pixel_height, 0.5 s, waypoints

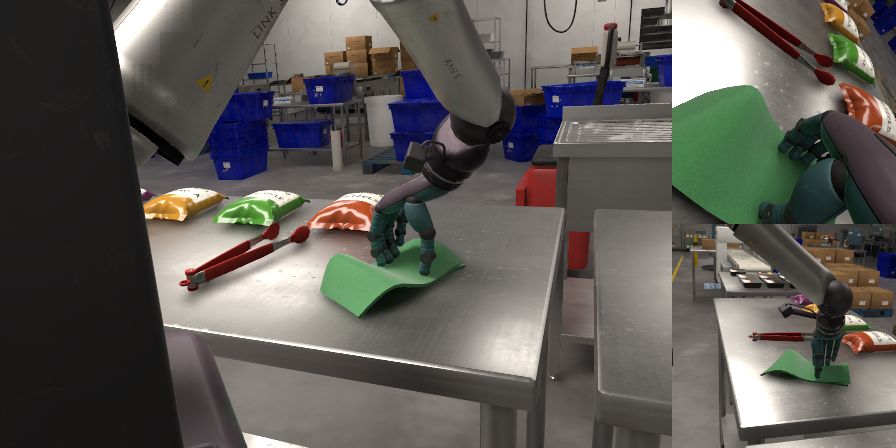R 76 274 747, -1 100 1, -73 -1 68, 55, tips 15 12 124, 21 82 125, 4 82 125, -13 82 121, -27 84 109. Camera 297, -2 27 96, 100 7 0

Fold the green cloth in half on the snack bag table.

R426249022500500500500t499501500i500500500m500500500r500500500l499500500
